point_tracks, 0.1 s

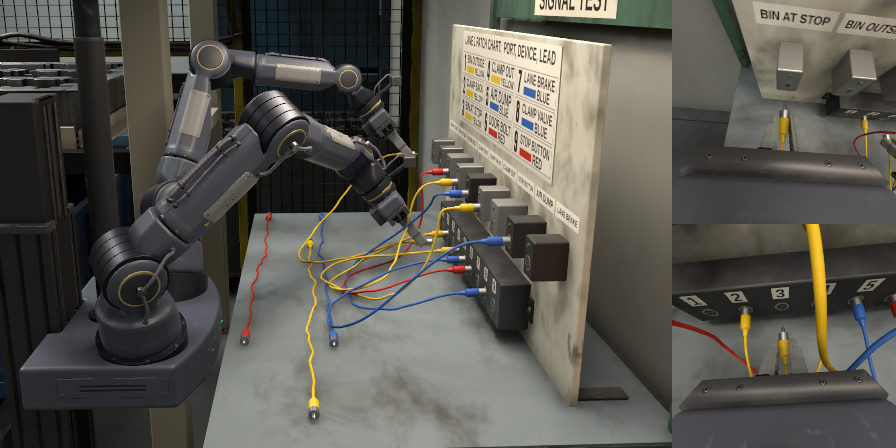R 175 30 1584, 64 73 23, 4 27 -96, 13. L 167 -175 1820, 64 73 24, 5 27 -96, 13. Base. Camera 532, 0 -96 -28
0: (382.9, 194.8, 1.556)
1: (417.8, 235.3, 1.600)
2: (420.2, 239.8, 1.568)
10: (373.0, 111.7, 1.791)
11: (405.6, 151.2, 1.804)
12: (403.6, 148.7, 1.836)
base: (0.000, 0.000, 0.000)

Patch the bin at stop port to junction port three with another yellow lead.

0: (388.0, 194.5, 1.556)
1: (423.3, 235.7, 1.594)
2: (424.8, 238.5, 1.574)
10: (376.1, 111.3, 1.791)
11: (408.1, 150.4, 1.810)
12: (406.9, 148.9, 1.830)
